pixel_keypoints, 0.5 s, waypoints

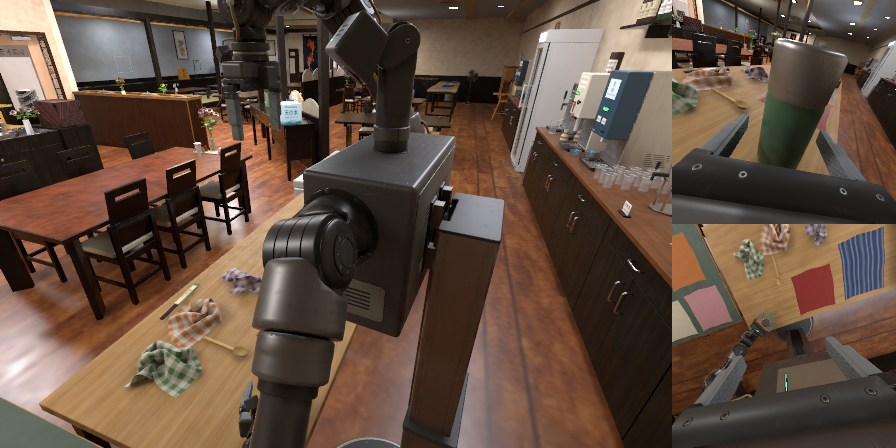R -156 -192 671, 0 89 45, 44 -40 80, 110. L -161 404 833, -7 -29 95, 100 -3 7, 94. Base. Camera 841, 0 -89 -45

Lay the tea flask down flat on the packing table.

R415257500 L429803499451738498418741501
